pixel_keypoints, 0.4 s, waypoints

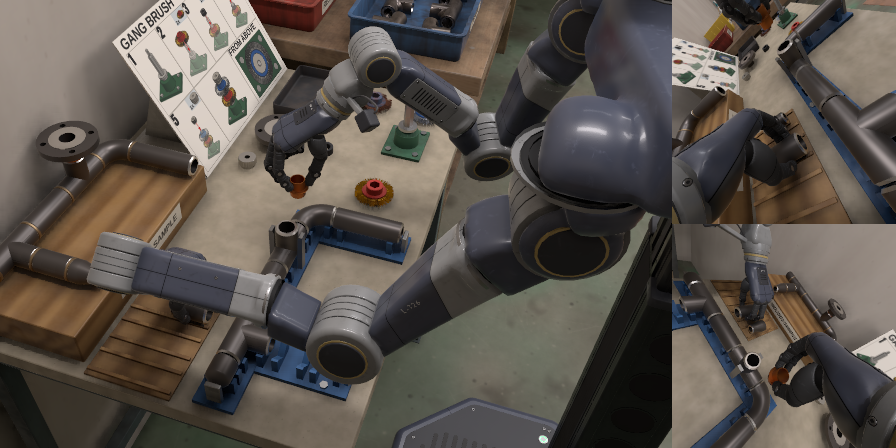R -61 -71 1126, -4 72 69, -99 9 -14, 18, tips 15 29 124, 24 62 125, 7 64 125, -10 43 56, -22 41 51. L -225 127 1093, -2 72 69, -31 65 -69, 32, tips 15 -24 124, 24 -71 125, 6 -72 125, -10 -41 57, -21 -41 52. Base. Camera 880, 2 -72 -69

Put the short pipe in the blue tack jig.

R452372480460462481445464482t502514496i498490497m500495498r500500499l501499501 L346541500350634505361607495t502479494i498513497m500511497r499499499l500499499
